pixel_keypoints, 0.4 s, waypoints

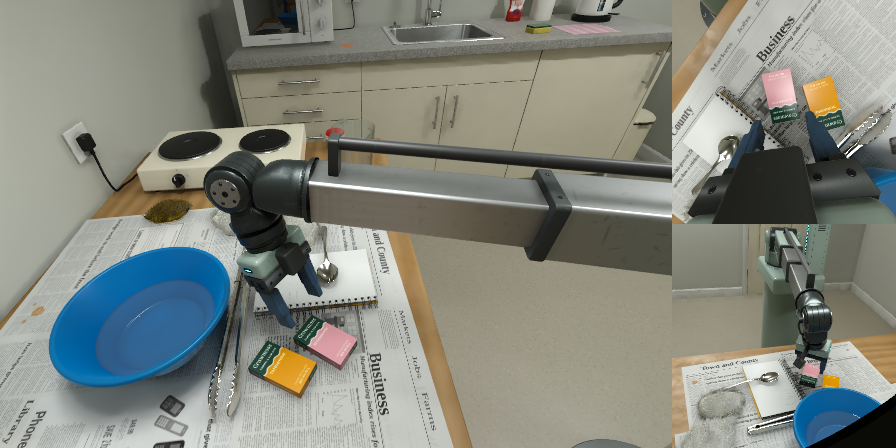R -58 127 541, 33 83 45, -57 55 -61, 60. Camera 521, -5 -77 -63

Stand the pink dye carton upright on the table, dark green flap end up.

R452579562493634554467688556
